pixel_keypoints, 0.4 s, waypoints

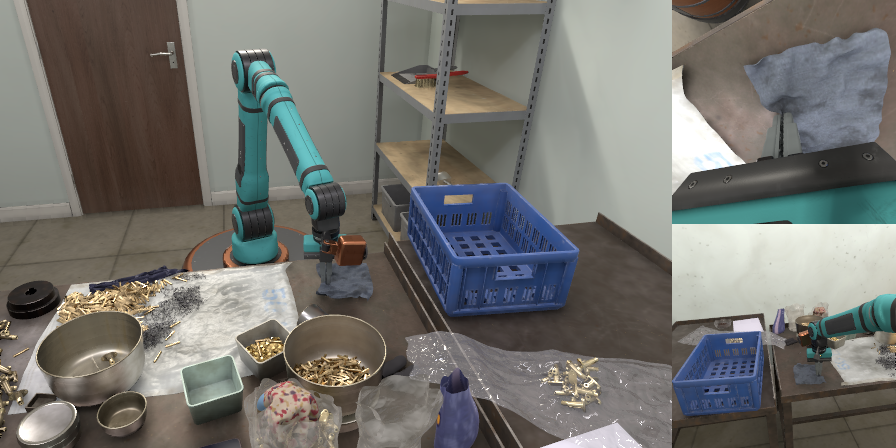R -27 143 1291, -1 88 47, 100 -1 3, 2. Camera 1511, 1 -88 -47

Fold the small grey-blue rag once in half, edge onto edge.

R511517507504576506515575508
